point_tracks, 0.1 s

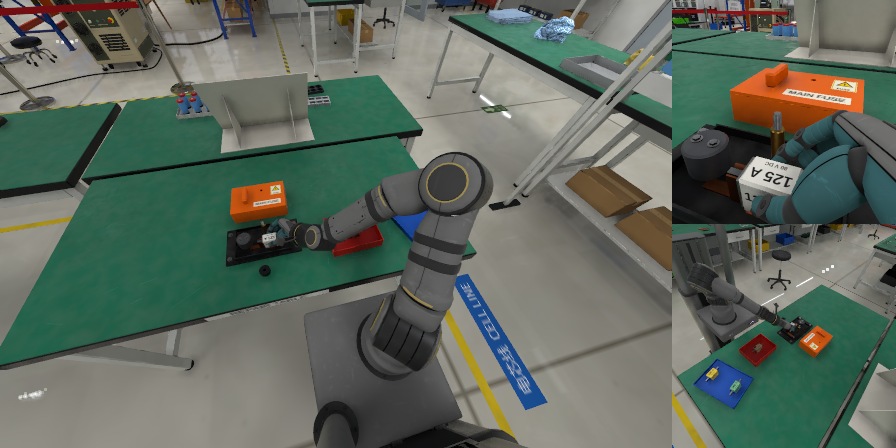R -199 45 688, -69 53 49, -24 -81 54, 22, tips 14 21 104, 19 56 105, 3 56 105. Base. Head -14 54. Camera 623, 0 -58 -81
0: (293.7, 216.2, 0.629)
1: (270.8, 243.4, 0.677)
2: (269.7, 231.8, 0.700)
3: (0.014, 0.021, 0.104)
4: (0.019, 0.056, 0.105)
5: (0.003, 0.056, 0.105)
base: (0.000, 0.000, 0.000)
head: (-0.245, 0.949)

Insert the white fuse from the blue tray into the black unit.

0: (294.0, 217.9, 0.635)
1: (271.1, 242.6, 0.687)
2: (270.4, 235.2, 0.701)
3: (0.017, 0.047, 0.095)
4: (0.017, 0.039, 0.099)
5: (0.004, 0.046, 0.101)
head: (-0.244, 0.948)
